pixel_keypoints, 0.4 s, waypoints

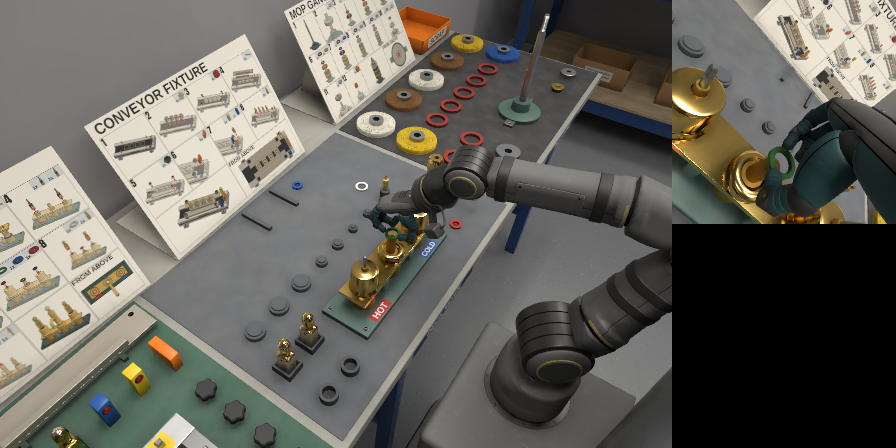R 99 21 910, 0 70 72, -83 -40 38, 14, tips 14 20 91, 14 56 92, 5 37 61. Base. Camera 779, -1 -69 -72

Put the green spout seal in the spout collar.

R560446508560525508547515506t500500500i500499499m500500500 B500500500
